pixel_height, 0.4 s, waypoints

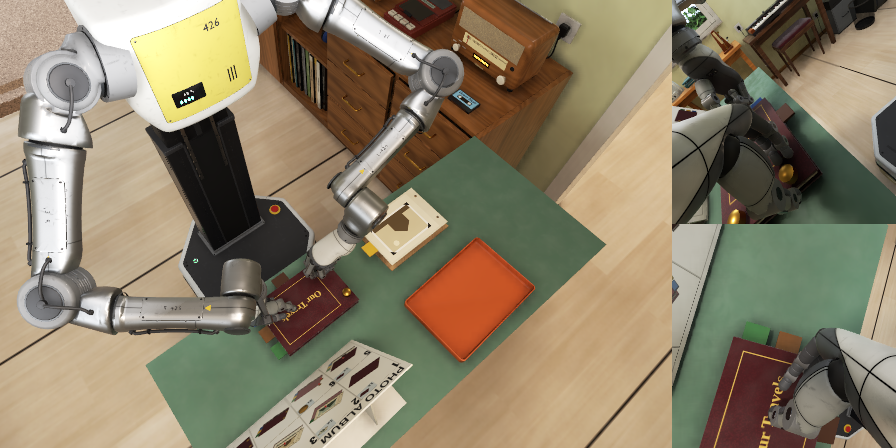R -107 1052 346, 67 70 23, -66 71 -24, 11, tips 15 31 134, 16 70 135, 7 47 80, -11 44 72. L -16 1062 476, 1 100 -1, 85 -1 52, 37, tips 14 -24 134, 26 -77 135, 7 -77 135, -11 -43 71. Base. Camera 1108, 1 87 49, 100 -1 0

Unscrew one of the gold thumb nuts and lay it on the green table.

R285312049501500501513t500500500i496527501m500500500r500500500 L324265047501589501499t500500500i500501500m500500500r500500499
